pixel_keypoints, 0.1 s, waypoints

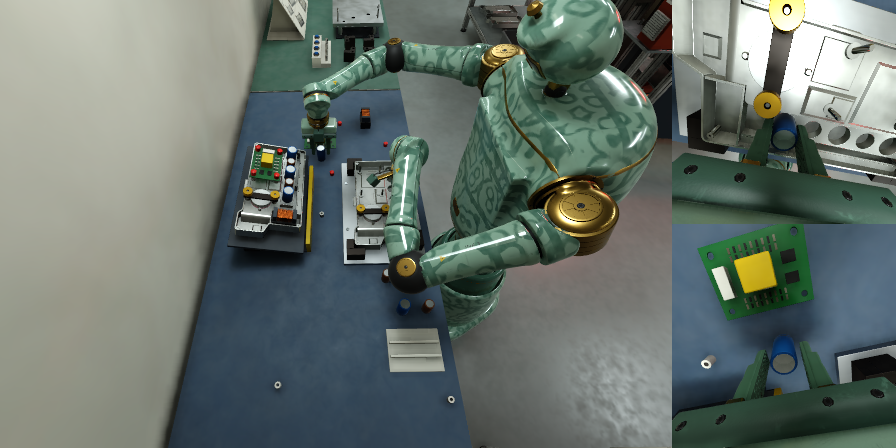R -52 -258 1098, 2 55 84, 100 -1 -2, 40. L 179 -58 931, 1 55 84, -1 -84 55, 28. Base. Camera 819, -1 -55 -84

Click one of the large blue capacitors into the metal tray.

R482347500479389500490389500 L565429501557457505560482496 B500500500
